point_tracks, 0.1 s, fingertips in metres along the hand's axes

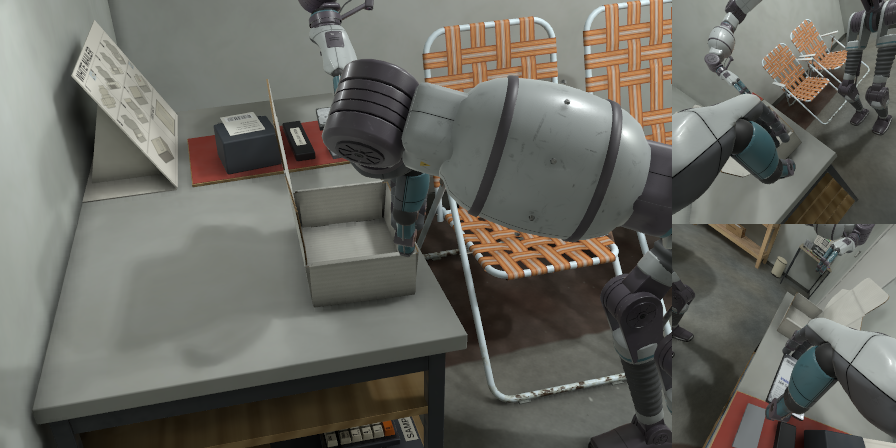R 19 -230 1465, 6 86 51, 13 50 -86, 95, tips 21 0 154, 30 115 155, 6 115 155. L 92 7 916, 8 81 58, -17 58 -80, 33, tips 22 -31 153, 30 -85 155, 6 -85 154. Base. Camera 1470, -6 -86 -50
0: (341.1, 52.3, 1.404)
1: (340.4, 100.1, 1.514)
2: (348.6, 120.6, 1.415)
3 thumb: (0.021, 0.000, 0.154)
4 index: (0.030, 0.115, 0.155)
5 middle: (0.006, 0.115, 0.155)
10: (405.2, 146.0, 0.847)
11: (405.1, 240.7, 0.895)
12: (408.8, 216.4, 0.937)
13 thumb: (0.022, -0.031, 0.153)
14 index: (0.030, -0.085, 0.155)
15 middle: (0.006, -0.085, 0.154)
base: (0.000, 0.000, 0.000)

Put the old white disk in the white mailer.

0: (343.6, 63.4, 1.343)
1: (343.1, 113.7, 1.447)
2: (350.7, 133.1, 1.361)
3 thumb: (0.022, 0.014, 0.155)
4 index: (0.030, 0.106, 0.156)
5 middle: (0.006, 0.111, 0.155)
10: (405.5, 146.2, 0.846)
11: (405.4, 241.0, 0.895)
12: (409.0, 216.5, 0.937)
13 thumb: (0.021, -0.031, 0.153)
14 index: (0.030, -0.084, 0.155)
base: (0.000, 0.000, -0.001)
